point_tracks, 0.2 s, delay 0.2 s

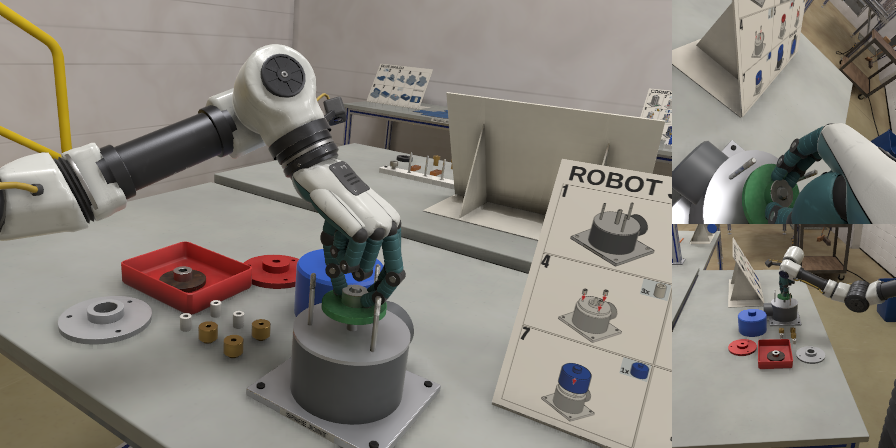R 22 68 576, -8 94 33, 88 22 -42, 19, tips 14 29 124, 23 62 124, 6 64 125, -10 43 56, -22 42 51. Base. Camera 387, 8 -94 -33
0: (366.1, 177.6, 0.536)
1: (339.4, 281.8, 0.584)
2: (372.2, 291.5, 0.568)
3: (0.014, 0.029, 0.124)
4: (0.023, 0.062, 0.124)
5: (0.006, 0.064, 0.125)
6: (-0.010, 0.043, 0.056)
7: (-0.022, 0.042, 0.051)
base: (0.000, 0.000, 0.000)

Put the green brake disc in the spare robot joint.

0: (364.8, 187.0, 0.538)
1: (344.2, 291.9, 0.583)
2: (364.7, 298.1, 0.573)
3: (0.014, 0.042, 0.120)
4: (0.023, 0.060, 0.124)
5: (0.006, 0.056, 0.121)
7: (-0.021, 0.042, 0.050)
